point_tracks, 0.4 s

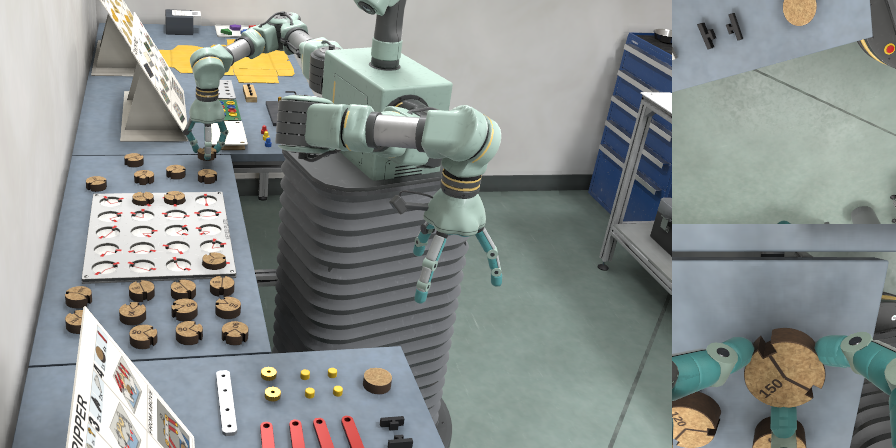R -351 -201 2202, -8 88 47, 94 22 -25, 45, tips 0 -30 146, 27 15 146, -27 15 146. L 176 80 1305, -8 88 47, -44 -46 78, 142, tips 0 82 147, 71 -41 147, -71 -41 147. Base. Camera 932, 8 -88 -47
0: (206.0, 107.6, 2.146)
1: (195.1, 146.9, 2.210)
2: (216.6, 151.6, 2.194)
3: (0.000, -0.030, 0.146)
4: (0.027, 0.015, 0.146)
5: (-0.027, 0.015, 0.146)
10: (455.4, 206.3, 1.248)
11: (418.5, 248.2, 1.367)
12: (473.1, 299.0, 1.242)
13: (0.000, 0.082, 0.147)
14: (0.071, -0.041, 0.147)
15: (-0.071, -0.041, 0.147)
base: (0.000, 0.000, 0.000)

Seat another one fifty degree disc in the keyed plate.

0: (206.1, 111.6, 2.068)
1: (196.5, 153.6, 2.126)
2: (215.2, 155.9, 2.123)
3: (0.000, -0.019, 0.142)
4: (0.011, 0.007, 0.140)
5: (-0.012, 0.007, 0.140)
10: (455.6, 206.4, 1.248)
11: (418.5, 248.3, 1.367)
12: (473.2, 299.2, 1.242)
